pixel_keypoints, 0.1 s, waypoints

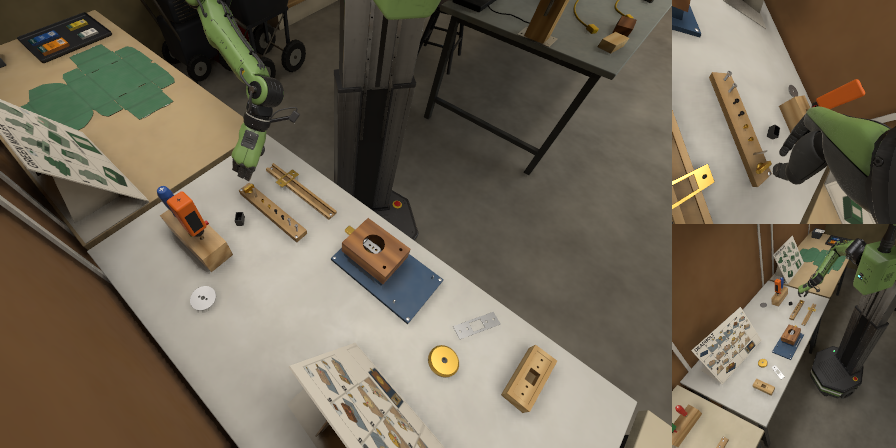R -233 -140 925, -27 40 88, -26 85 -46, 6, tips 15 32 125, 16 62 125, 7 44 74, -10 40 66. Base. Camera 806, 1 -54 -84

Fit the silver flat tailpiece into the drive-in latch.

R421386505416419503413433499t500500500i500500500m500500500r500500500
